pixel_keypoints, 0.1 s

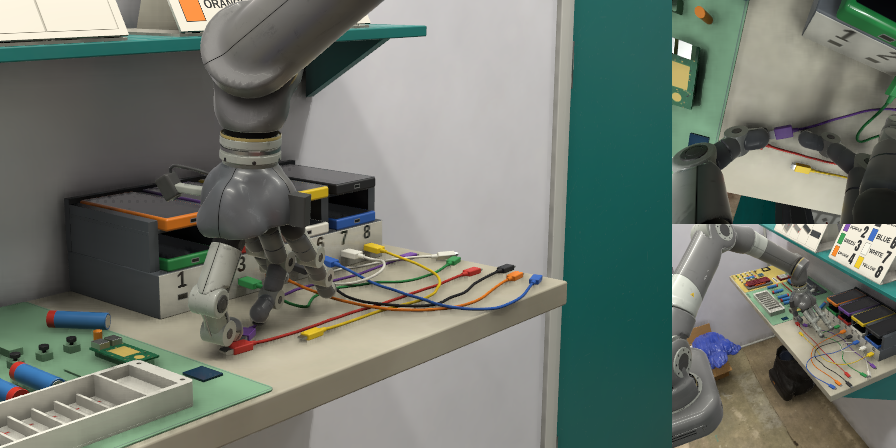R -92 106 1100, -5 95 29, 44 -24 87, 35, tips 0 -30 157, 30 126 155, 0 28 160, -30 124 157. Camera 352, -1 -98 -22

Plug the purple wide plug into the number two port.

R412480499394663497424635501t500500501i500498502m500500500r500500500
